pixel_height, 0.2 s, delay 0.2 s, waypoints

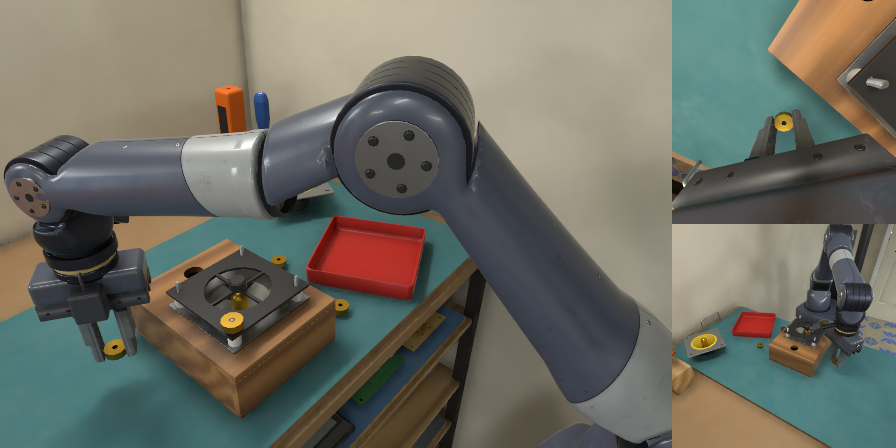R -264 440 427, 1 100 0, 96 -1 27, 25. Camera 511, 0 53 85, 100 0 0

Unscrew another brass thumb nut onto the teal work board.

R122372026500522501475
